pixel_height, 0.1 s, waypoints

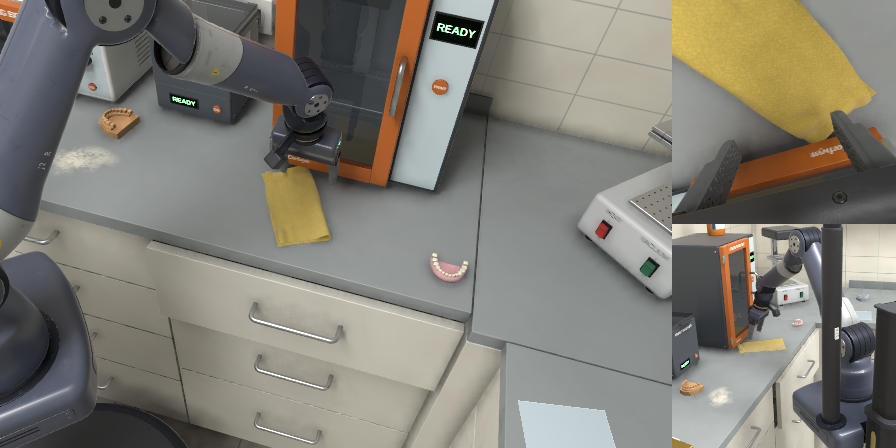R 20 641 766, 9 95 29, -96 1 28, 83. Camera 700, 8 71 70, 99 -11 0

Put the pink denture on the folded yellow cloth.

R330183061501500500508
